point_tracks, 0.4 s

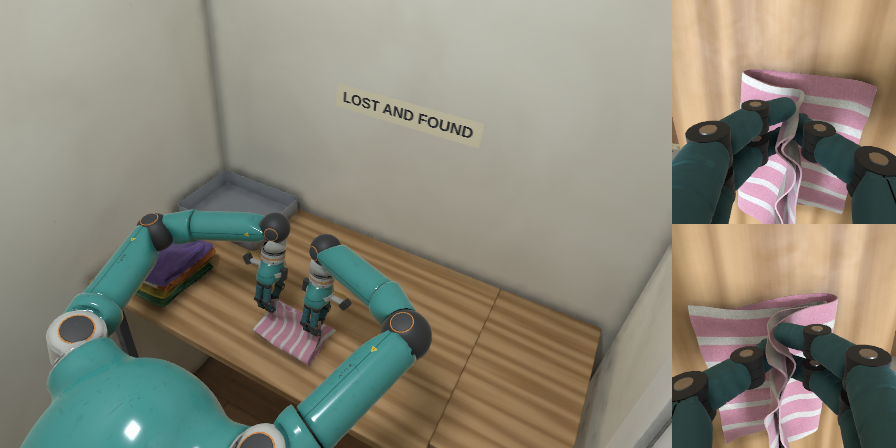R -51 258 1288, -12 85 51, -50 39 -78, 0, tips 0 -9 143, 12 2 144, -12 1 144. L -171 209 1343, -12 85 51, 50 -39 77, 0, tips 0 9 145, 12 0 147, -12 0 147. Base. Camera 1885, 4 -78 -63
0: (319.4, 289.1, 1.227)
1: (316.3, 325.2, 1.296)
2: (312.0, 329.6, 1.280)
3: (0.000, -0.009, 0.143)
4: (0.012, 0.002, 0.144)
5: (-0.012, 0.001, 0.144)
10: (271.3, 266.4, 1.282)
11: (270.8, 302.2, 1.351)
12: (266.1, 306.2, 1.335)
13: (0.000, 0.009, 0.145)
14: (0.012, 0.000, 0.147)
15: (-0.012, 0.000, 0.147)
base: (0.000, 0.000, 0.000)

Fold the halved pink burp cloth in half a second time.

0: (327.5, 285.7, 1.262)
1: (319.7, 325.5, 1.314)
2: (315.7, 328.8, 1.297)
3: (0.000, 0.015, 0.129)
4: (0.012, -0.016, 0.135)
5: (-0.012, -0.017, 0.134)
10: (280.4, 263.1, 1.319)
11: (274.9, 302.2, 1.371)
12: (270.5, 305.0, 1.354)
13: (0.000, -0.021, 0.126)
14: (0.012, 0.024, 0.131)
15: (-0.012, 0.024, 0.131)
